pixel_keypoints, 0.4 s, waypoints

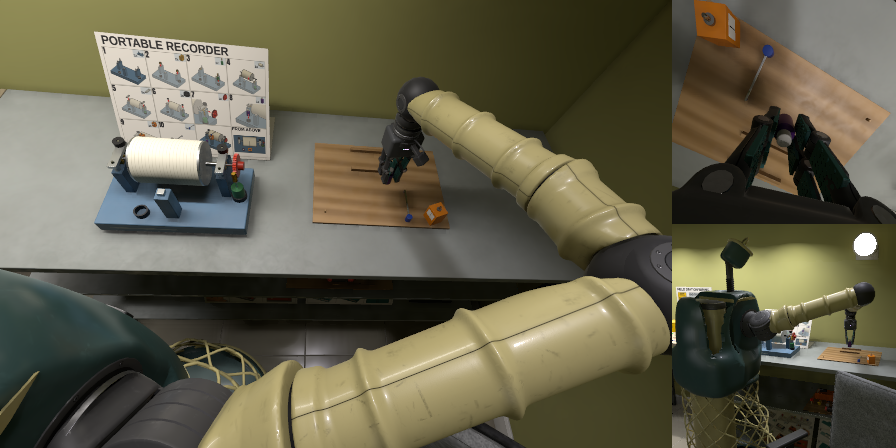R 144 -140 832, -10 49 86, -97 15 -20, 22. Base. Camera 752, 11 -50 -86

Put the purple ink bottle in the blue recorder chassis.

R509361419507414426499416431 B500500500
